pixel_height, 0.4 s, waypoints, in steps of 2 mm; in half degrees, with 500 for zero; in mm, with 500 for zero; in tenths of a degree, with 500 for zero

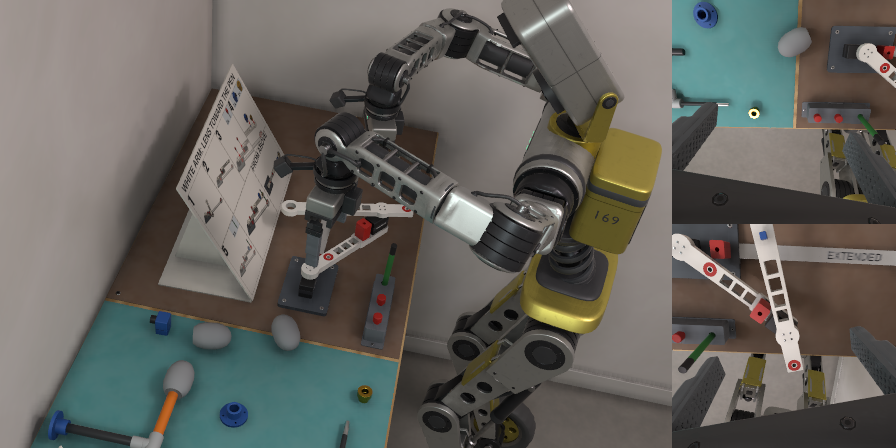R 193 1136 1414, 0 100 0, -9 0 100, 110. L 95 1054 1103, 0 100 0, 38 0 92, 110. Base. Camera 2219, 7 68 73, 99 -10 0

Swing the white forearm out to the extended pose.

R367165534500500500476 L326235582 B500500500
